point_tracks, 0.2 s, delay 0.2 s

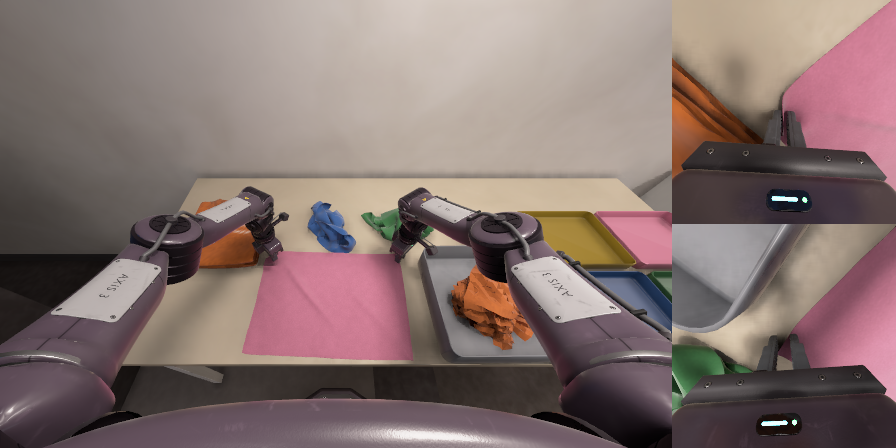R 232 121 870, 0 64 77, -71 54 -45, 17. L -228 117 872, 1 63 77, 70 55 -46, 8. Base. Head 0 50. Camera 764, 0 -64 -77
0: (406.7, 236.4, 0.778)
1: (402.1, 253.2, 0.878)
2: (396.0, 259.4, 0.862)
10: (264.4, 235.6, 0.779)
11: (274.3, 257.6, 0.865)
12: (269.9, 252.9, 0.878)
base: (0.000, 0.000, 0.000)
head: (0.001, 0.874)

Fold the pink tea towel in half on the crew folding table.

0: (408.1, 234.3, 0.781)
1: (404.5, 249.8, 0.886)
2: (396.0, 258.5, 0.862)
10: (263.3, 235.0, 0.785)
11: (274.9, 258.8, 0.866)
12: (267.0, 250.6, 0.889)
